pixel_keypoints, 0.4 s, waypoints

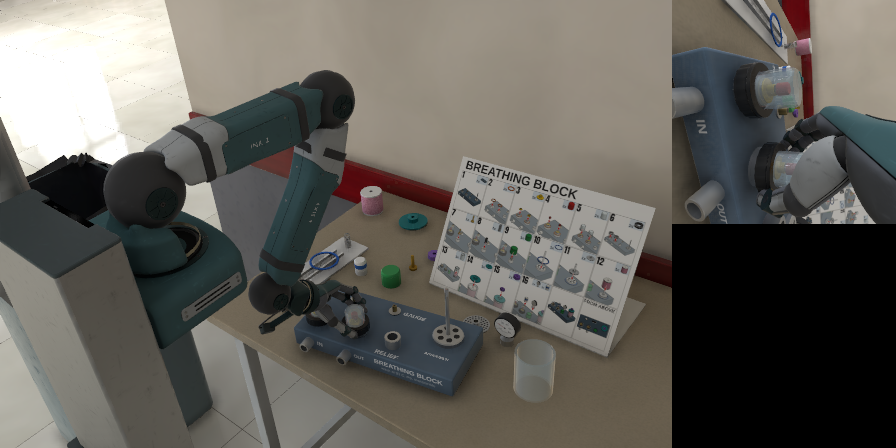R 38 198 1381, 69 65 31, 22 -60 76, 51, tips 15 14 124, 21 82 125, 4 79 125. Base. Camera 996, -12 -83 -54

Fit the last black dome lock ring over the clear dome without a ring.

R489578496513658505524630494t501505500i499496500m501500500 B500500500
